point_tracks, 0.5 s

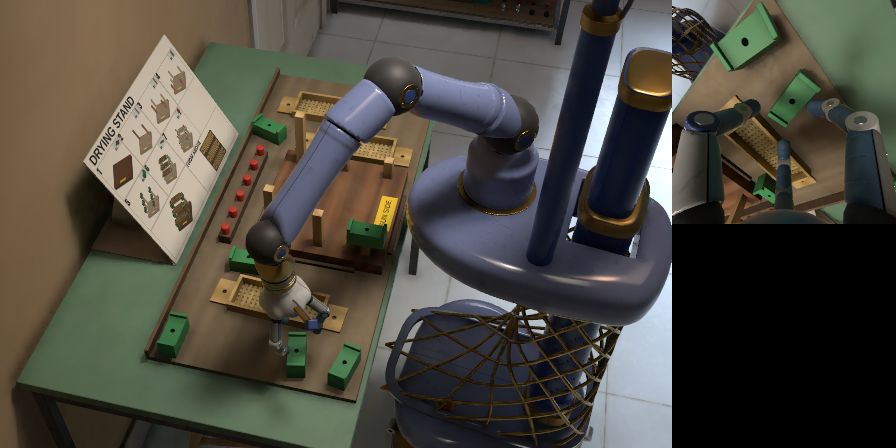R -76 197 1629, 14 66 73, -99 16 4, 61, tips 0 -39 147, 33 19 146, -33 19 147. Base. Camera 1420, 0 -68 -74
0: (282.0, 290.4, 1.541)
1: (315.5, 326.7, 1.627)
2: (272.4, 333.4, 1.631)
3: (0.000, -0.039, 0.147)
4: (0.033, 0.019, 0.146)
5: (-0.033, 0.019, 0.147)
base: (0.000, 0.000, 0.000)

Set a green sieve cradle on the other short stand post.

0: (276.9, 301.5, 1.543)
1: (310.6, 339.4, 1.626)
2: (267.8, 342.9, 1.634)
